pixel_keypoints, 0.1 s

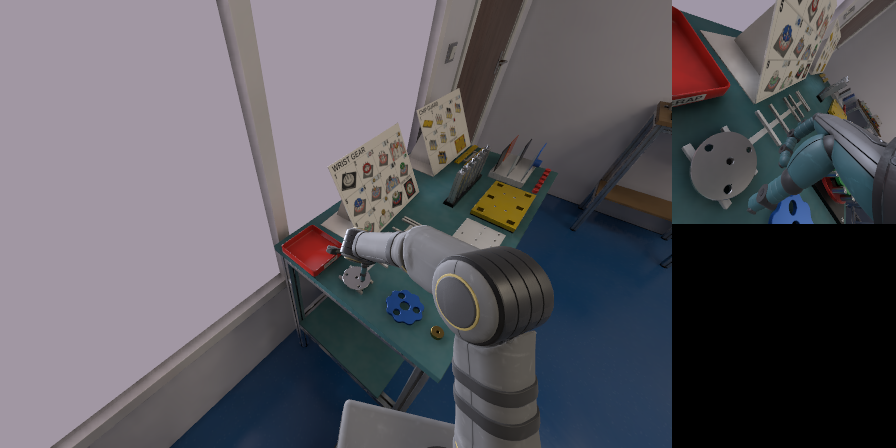R 101 121 765, 5 75 66, 53 -58 62, 71, tips 13 -12 103, 16 25 79, 4 119 95. Base. Camera 1482, 0 -73 -68

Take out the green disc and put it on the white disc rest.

R546496448536564447550528459t500500500i500500491m500500500
